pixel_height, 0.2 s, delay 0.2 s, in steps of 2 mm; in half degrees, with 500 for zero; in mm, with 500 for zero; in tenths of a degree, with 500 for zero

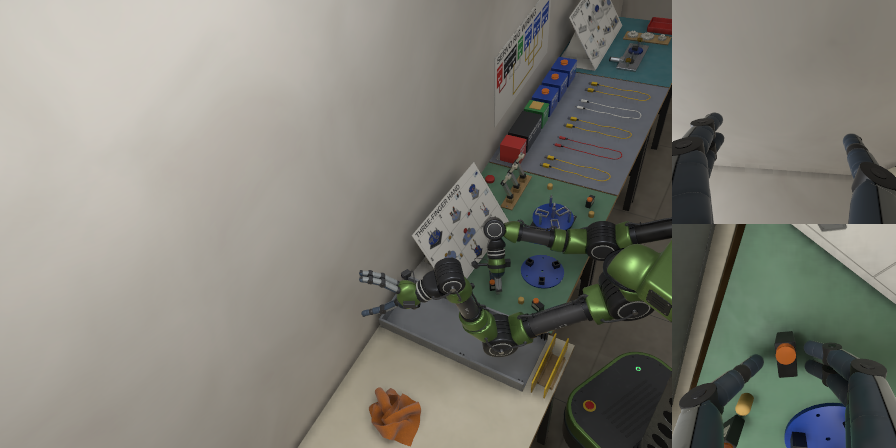R 236 1759 1248, 0 100 0, 4 0 100, 44, tips 0 -31 146, 12 30 147, -12 30 147. L -177 1287 926, -99 -12 4, -13 98 -13, 126, tips 0 75 145, 12 -74 147, -12 -74 146. Base. Camera 2592, -15 72 68, 98 20 0

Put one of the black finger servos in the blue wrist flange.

R495283416500500500499t500500500i500500500m500500500 L365294652i500500500m500499500
